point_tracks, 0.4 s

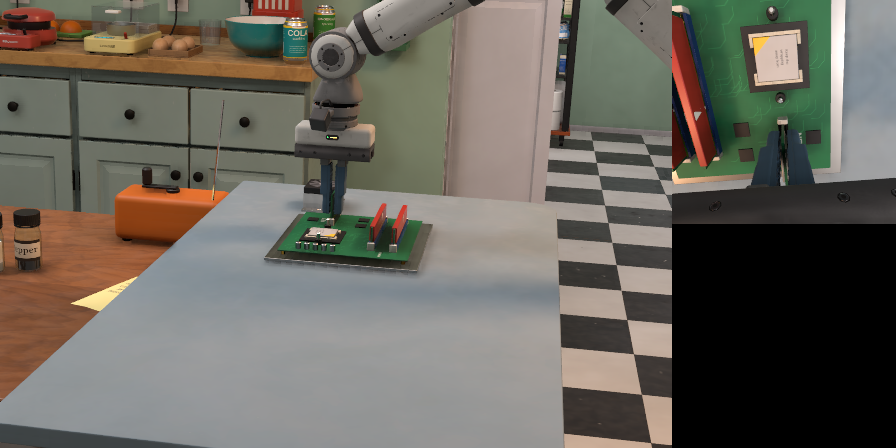R -5 -29 1662, -3 96 28, -98 -8 16, 6. Camera 480, 3 -96 -28
0: (334.6, 124.1, 1.628)
1: (340.6, 204.4, 1.660)
2: (323.2, 203.0, 1.664)

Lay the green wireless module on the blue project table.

0: (337.0, 118.7, 1.647)
1: (338.7, 200.1, 1.663)
2: (325.5, 199.0, 1.666)
